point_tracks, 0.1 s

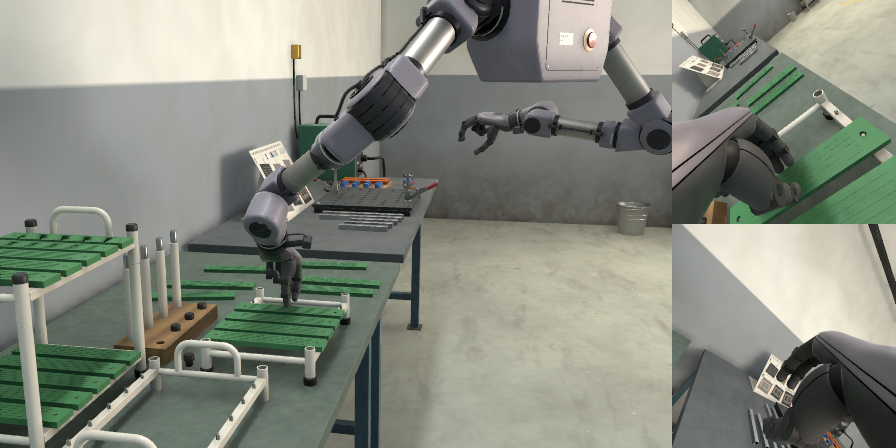R 390 -233 2031, -49 68 55, -67 -70 26, 43, tips 15 18 124, 23 76 125, 5 76 125, -11 40 66, -27 38 59. L -99 155 1479, 0 98 22, -21 21 -95, 19, tips 15 -29 125, 22 -63 125, 5 -63 125, -11 -40 66, -27 -38 60. Base. Camera 556, 0 -98 -21
0: (494.7, 111.4, 1.965)
1: (477.1, 150.1, 2.023)
2: (461.5, 135.7, 2.039)
3: (0.015, 0.018, 0.124)
4: (0.023, 0.076, 0.125)
5: (0.005, 0.076, 0.125)
6: (-0.011, 0.040, 0.066)
7: (-0.027, 0.038, 0.059)
10: (287.8, 241.4, 1.453)
11: (285.9, 299.3, 1.460)
12: (291.0, 293.6, 1.498)
13: (0.015, -0.029, 0.125)
14: (0.022, -0.063, 0.125)
15: (0.005, -0.063, 0.125)
16: (-0.011, -0.040, 0.066)
17: (-0.027, -0.038, 0.060)
base: (0.000, 0.000, 0.000)

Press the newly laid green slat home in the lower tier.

0: (494.7, 111.4, 1.965)
1: (477.1, 150.2, 2.023)
2: (461.5, 135.7, 2.039)
4: (0.023, 0.077, 0.125)
5: (0.005, 0.076, 0.126)
7: (-0.027, 0.037, 0.060)
10: (287.8, 242.7, 1.454)
11: (286.4, 300.0, 1.465)
12: (290.5, 295.3, 1.495)
13: (0.015, -0.034, 0.125)
14: (0.022, -0.059, 0.125)
15: (0.005, -0.059, 0.125)
